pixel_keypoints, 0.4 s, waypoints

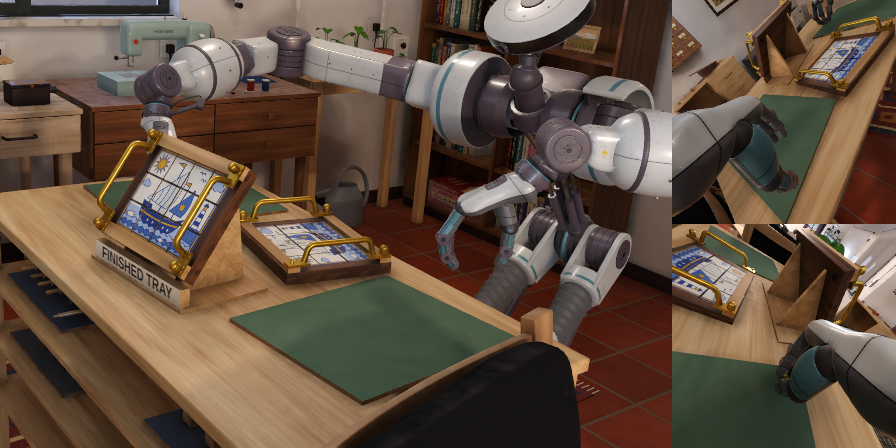R -380 -67 2049, -7 95 29, 16 30 -94, 7, tips 21 42 153, 30 67 155, 6 71 155. L 250 60 1648, -8 94 32, 100 6 6, 66, tips 21 -15 153, 30 -101 155, 5 -101 154. Base. Camera 693, 8 -94 -32

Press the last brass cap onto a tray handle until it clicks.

R333351494332429492332433495t501508498i500496499m500496498 L647453500t500500500i500500500m500501500 B500500500
